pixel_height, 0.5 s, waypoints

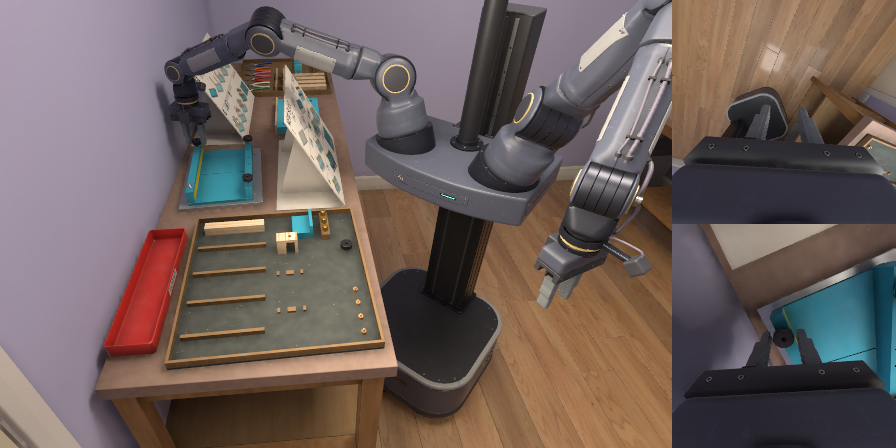R -443 637 1231, 0 100 0, 99 0 -16, 37. L 388 572 518, 0 100 0, -90 0 -44, 39. Base. Camera 713, 0 62 78, 100 0 0

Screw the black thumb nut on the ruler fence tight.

R195139077501386500500 L554295141500500500500 B500500500
